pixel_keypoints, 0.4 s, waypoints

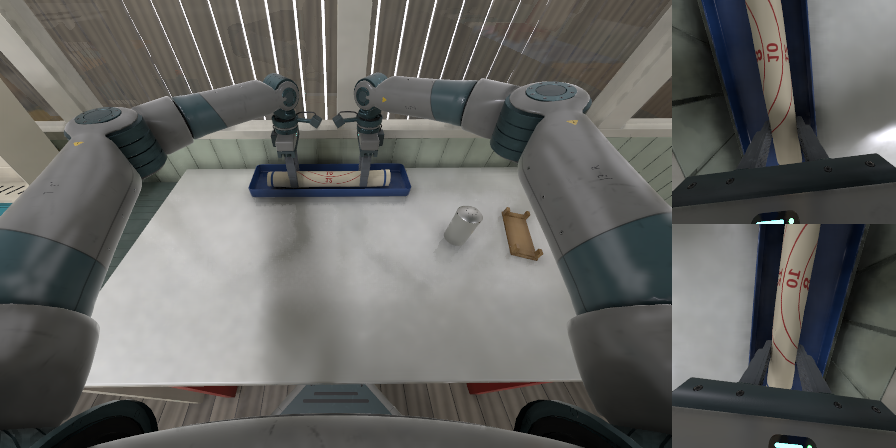R 89 -154 745, 0 65 76, -2 -76 65, 44. L -135 -150 741, 0 65 76, 1 76 -65, 44. Base. Head 0 49. Camera 1336, 0 -66 -76

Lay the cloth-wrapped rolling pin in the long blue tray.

R529383500526440504525425496 L453384500458441504460426496 B500500500
